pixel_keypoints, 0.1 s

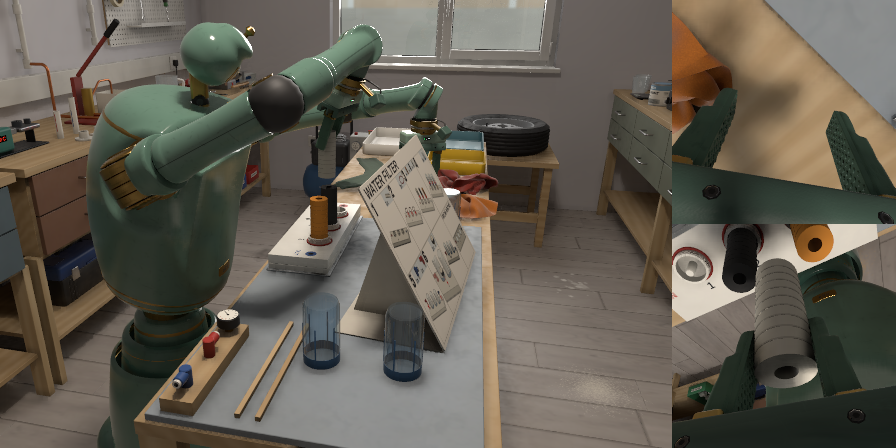R -21 -178 1217, -32 83 46, -42 31 -85, 37. L 222 -123 1479, 0 93 36, -96 9 -26, 68. Base. Camera 539, 0 -93 -36

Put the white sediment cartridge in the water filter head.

R514296543502368538492373547 L586361500 B500500500
